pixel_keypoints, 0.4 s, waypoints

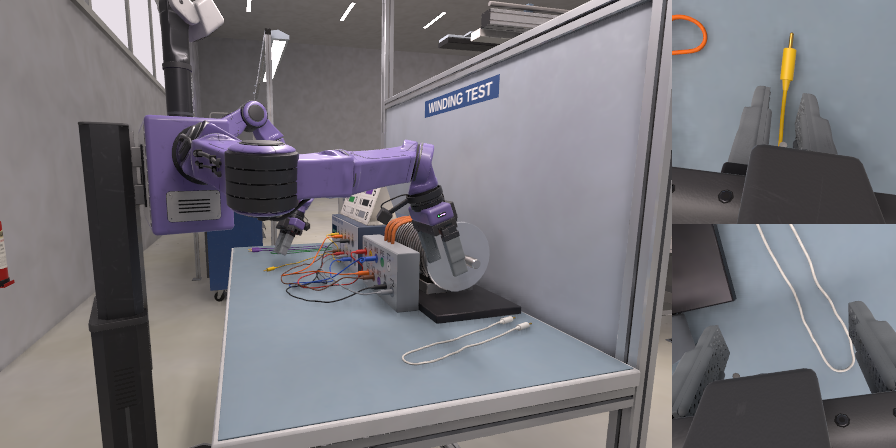R 220 75 755, 34 92 21, 21 14 -97, 94. L -198 95 1343, -34 91 -24, -73 -9 68, 22. Base. Camera 351, -1 -99 -14

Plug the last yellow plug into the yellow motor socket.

R590472500 L447513488431559486439561487 B500500500
